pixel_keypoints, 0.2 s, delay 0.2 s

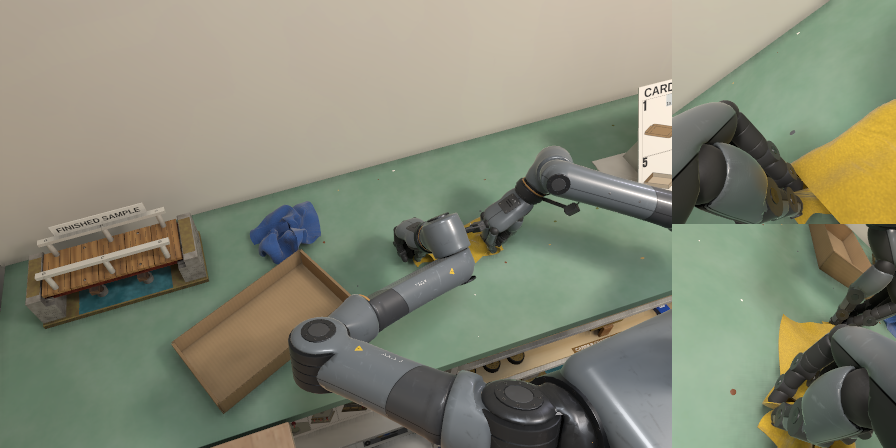R 373 45 1237, 7 63 77, -94 30 -16, 0, tips 16 49 122, 25 61 125, 6 44 71, -13 40 63. L 183 66 1224, 7 63 77, 49 65 -58, 0, tips 16 -38 125, 24 -52 125, 6 -51 126, -13 -48 121. Camera 1027, -7 -63 -77

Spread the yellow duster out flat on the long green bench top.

R670474497665523498656528497t502511496i498485495m500500496r500500496 L581488495581543496576534496t503478492i499511496m500508496r500500500
